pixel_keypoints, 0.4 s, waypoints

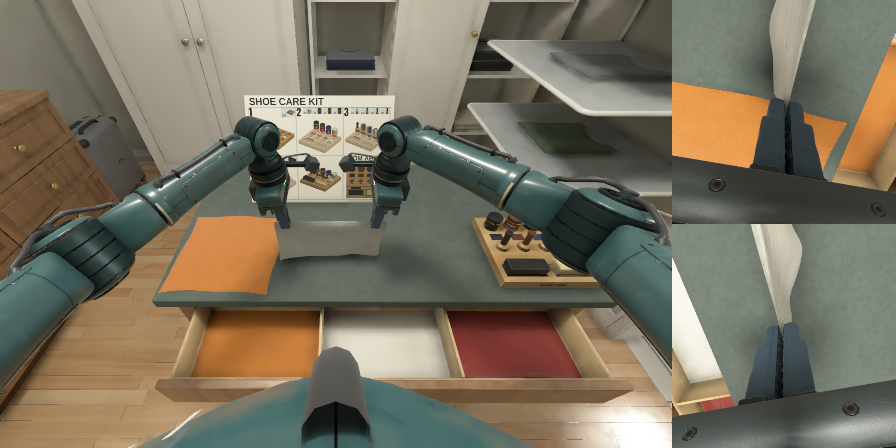R 89 -6 653, -10 70 71, 0 -71 70, 2. L -115 -5 653, 10 70 71, 0 71 -71, 2. Base. Head 0 45. Camera 1428, 0 -71 -71

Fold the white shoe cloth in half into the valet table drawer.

R563447394548519412547510407 L433442409449515424449506418 B500500500 E505500
